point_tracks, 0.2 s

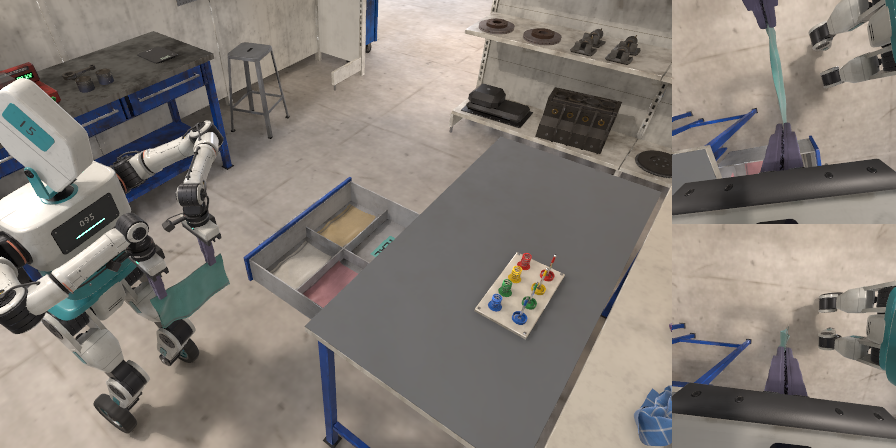R -506 200 1337, 2 74 68, -74 -44 50, 2. L -388 111 1432, 3 74 67, -74 -44 51, 2. Base. Camera 2052, -2 -74 -67
0: (147.6, 264.0, 1.256)
1: (162.0, 294.2, 1.332)
2: (157.8, 290.3, 1.343)
10: (200.8, 230.8, 1.351)
11: (207.3, 257.3, 1.438)
12: (211.6, 260.7, 1.427)
base: (0.000, 0.000, 0.000)

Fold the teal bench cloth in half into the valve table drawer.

0: (147.9, 263.8, 1.257)
1: (162.2, 293.8, 1.333)
2: (158.2, 290.1, 1.343)
10: (201.0, 230.4, 1.352)
11: (207.6, 257.1, 1.438)
12: (211.6, 260.2, 1.428)
base: (0.001, 0.000, 0.070)
